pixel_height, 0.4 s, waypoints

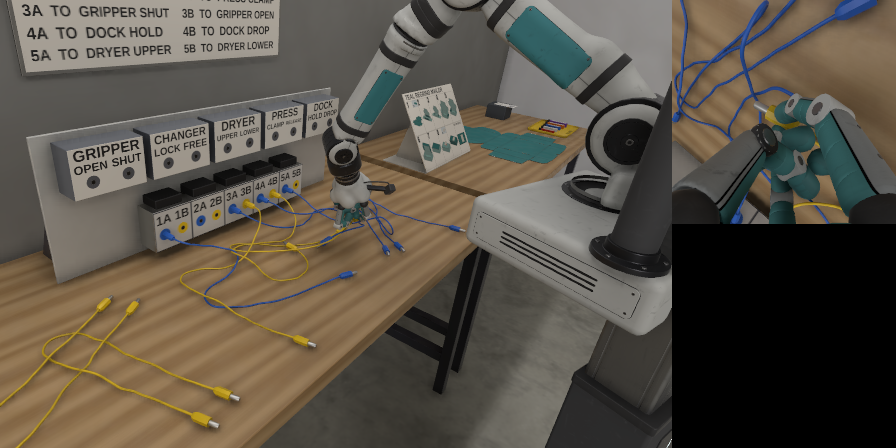R 100 524 1100, 26 87 42, -89 38 -24, 30, tips 0 29 99, 6 -7 143, 16 22 108, -10 8 146, 14 5 118. Base. Camera 593, 4 45 89, 100 -9 0

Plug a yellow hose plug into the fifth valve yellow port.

R355209083501485503485t500499501i487511489m500500500r514487489l501501498
